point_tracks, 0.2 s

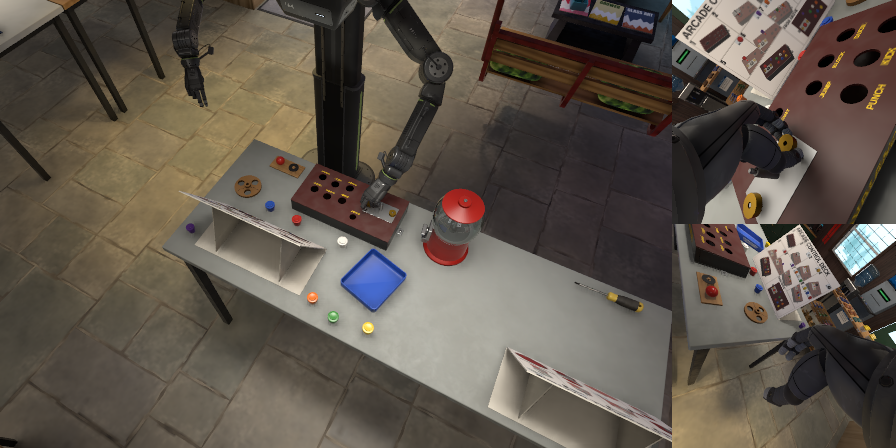R -490 -466 1572, 0 54 84, 21 83 -52, 50, tips 13 8 104, 20 71 106, 5 71 105, -8 34 56, -18 33 50. L 121 -71 1487, 0 54 84, 79 -51 33, 22, tips 20 -24 103, 20 -57 105, 5 -60 105, -8 -35 47, -18 -35 43. Base. Camera 2090, 0 -54 -84
0: (193.5, 70.1, 1.471)
1: (202.3, 91.1, 1.591)
2: (203.1, 103.7, 1.554)
3: (0.013, 0.008, 0.104)
4: (0.020, 0.071, 0.106)
5: (0.005, 0.071, 0.105)
6: (-0.008, 0.034, 0.056)
7: (-0.018, 0.033, 0.050)
10: (372.1, 181.4, 1.387)
11: (374.0, 199.9, 1.494)
12: (364.9, 205.8, 1.480)
13: (0.020, -0.024, 0.103)
14: (0.020, -0.057, 0.105)
15: (0.005, -0.060, 0.105)
16: (-0.008, -0.035, 0.047)
17: (-0.018, -0.035, 0.043)
base: (0.000, 0.000, 0.000)

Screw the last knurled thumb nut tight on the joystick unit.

0: (193.4, 70.3, 1.471)
1: (202.2, 91.2, 1.590)
2: (203.0, 103.9, 1.554)
3: (0.013, 0.007, 0.105)
5: (0.005, 0.070, 0.105)
10: (372.1, 181.3, 1.386)
11: (372.8, 199.3, 1.495)
12: (365.8, 206.2, 1.479)
13: (0.018, -0.025, 0.103)
14: (0.020, -0.056, 0.105)
15: (0.005, -0.058, 0.105)
17: (-0.017, -0.034, 0.043)
